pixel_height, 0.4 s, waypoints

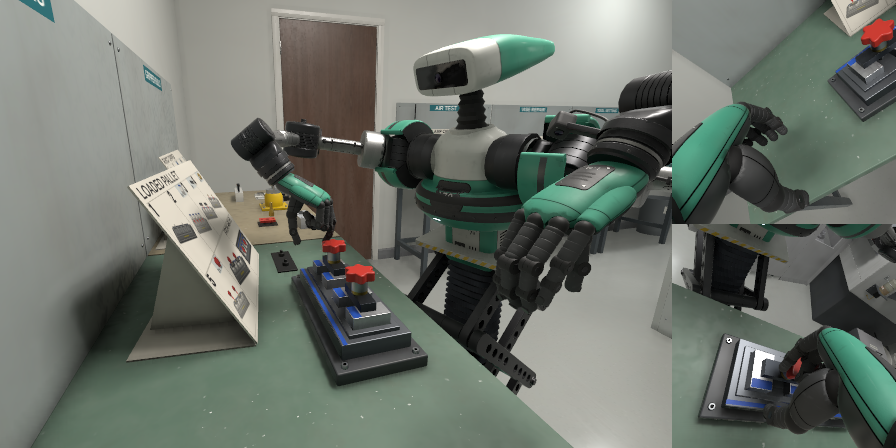R -47 211 663, 0 100 0, 100 0 -1, 28, tips 15 14 124, 17 71 125, 6 44 74, -10 40 66, -22 39 60. L 224 164 344, 0 100 0, 96 0 28, 72, tips 15 -3 125, 21 -90 125, 4 -91 126, -13 -91 122, -28 -92 108. Base. Camera 335, 0 26 96, 100 0 0

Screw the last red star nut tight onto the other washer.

R324240124500500500507t501500500i499514501m500500500r500500500l500500500 L541284171500500500499t500500500i500500500m500500500r500500500l500500500 B500500500
